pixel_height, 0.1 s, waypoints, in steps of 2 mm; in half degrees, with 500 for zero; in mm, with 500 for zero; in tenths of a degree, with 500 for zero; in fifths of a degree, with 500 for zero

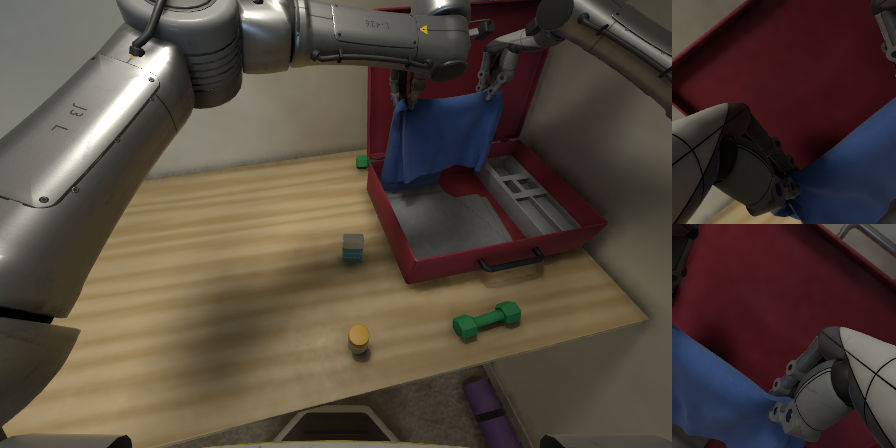R 343 316 651, -6 100 -2, -32 0 95, 2, tips 16 36 134, 26 52 135, 7 55 137, -12 52 132. L 162 316 611, 5 100 1, 12 0 -99, 0, tips 16 -36 134, 25 -51 135, 6 -54 137, -11 -52 132. Base. Head 0 50. Camera 1405, 0 77 63, 100 0 0

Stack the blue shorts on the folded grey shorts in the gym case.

R481101535500497500498t507545476i492474486m499483490r500499500 L406110535500498500501t507453475i492525486m499517490r500501499 B500500500 E500503
